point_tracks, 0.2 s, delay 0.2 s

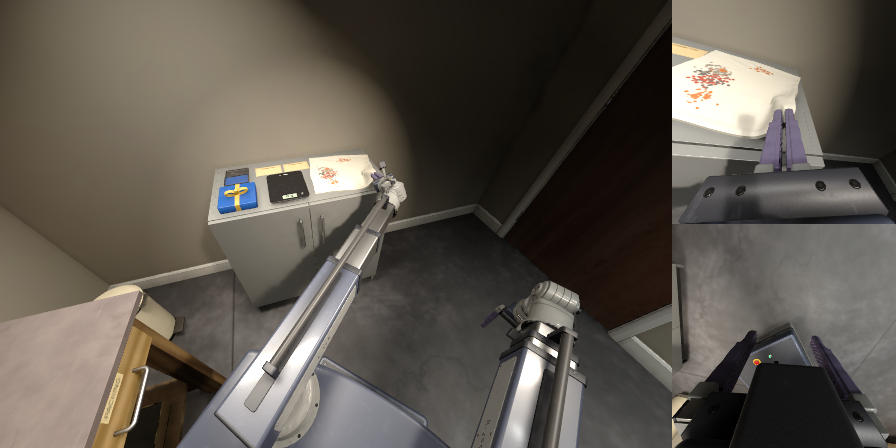R 481 335 661, 0 71 70, 50 61 -62, 80. L 168 -214 981, -16 -44 88, 90 -43 -6, 4. Camera 1406, 0 -71 -70
0: (522.0, 319.8, 0.577)
1: (482.8, 321.7, 0.692)
2: (515.0, 353.0, 0.630)
10: (383.0, 181.9, 0.875)
11: (375.9, 173.0, 0.981)
12: (371.0, 175.4, 0.982)

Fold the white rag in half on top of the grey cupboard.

0: (522.0, 319.8, 0.577)
1: (482.8, 321.6, 0.691)
2: (515.1, 352.9, 0.630)
10: (362.7, 180.9, 0.848)
11: (357.1, 166.4, 0.939)
12: (353.1, 170.9, 0.948)
